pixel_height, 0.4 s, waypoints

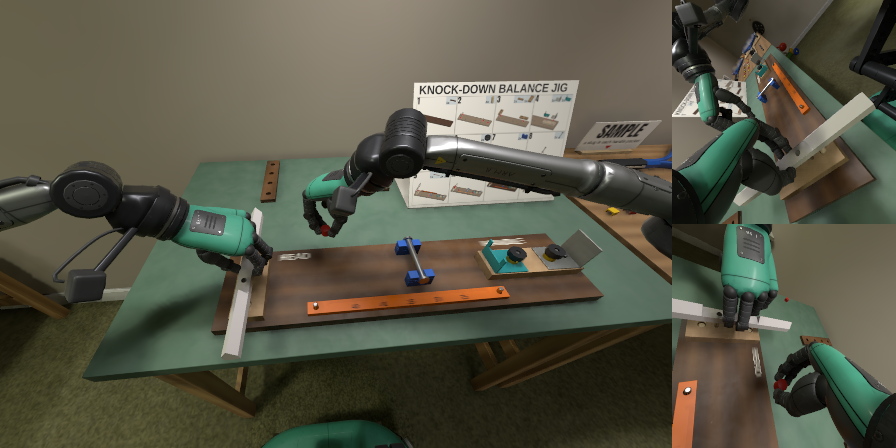R -15 330 309, 0 100 1, -84 0 55, 9, tips 15 34 124, 23 58 125, 6 59 125, -11 42 56, -22 42 51. L -151 351 237, 2 98 18, -100 3 -9, 17, tips 15 -31 124, 24 -63 125, 6 -63 125, -10 -43 56, -22 -42 51. Base. Head -5 38. Camera 436, 1 72 70, 100 -1 0

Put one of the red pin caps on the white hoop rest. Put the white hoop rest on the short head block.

R325228107500500500491t501510497i499494498m500497498r500500500l501499500 L245267083500500500485t501487496i499508498m500507497r500501500l500500500 B500500500
